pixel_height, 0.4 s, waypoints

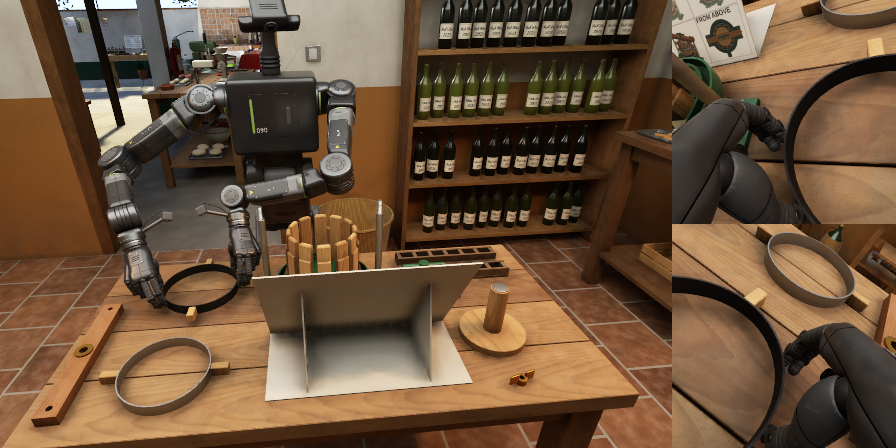R -472 636 860, 22 97 7, 31 0 -95, 59, tips 11 10 124, 21 86 125, 6 83 125, -10 40 66, -21 39 60. L -291 636 942, -19 97 -13, -55 0 84, 59, tips 9 -10 124, 22 -85 126, 6 -83 125, -10 -41 66, -22 -39 60. Base. Camera 664, -1 45 89, 100 2 0

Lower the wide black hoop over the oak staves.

R160281069500499499498t510500501i504496501m500501500r500501500l500500500 L232263071499501501498t510499501i504501500m500501500r500500499l501500500 B500500500
